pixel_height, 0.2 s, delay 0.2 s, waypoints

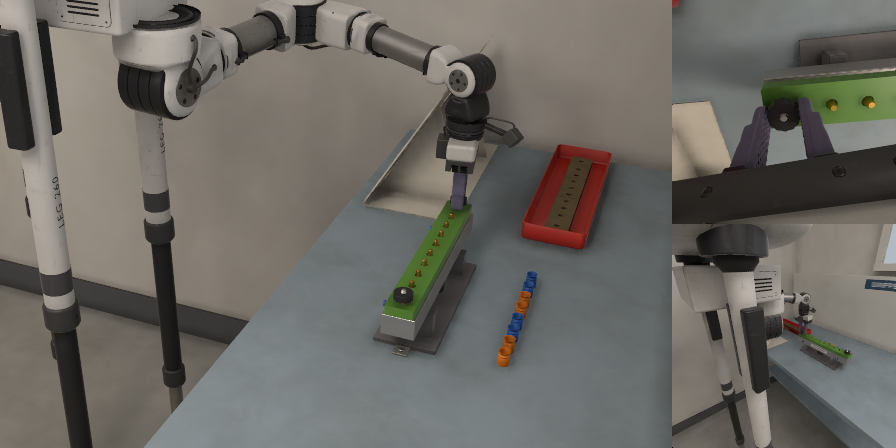R 235 678 1367, 1 100 0, -23 0 -97, 28. Base. Camera 797, 1 47 88, 100 -3 0

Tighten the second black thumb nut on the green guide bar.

R457197119501500500509 B500500500
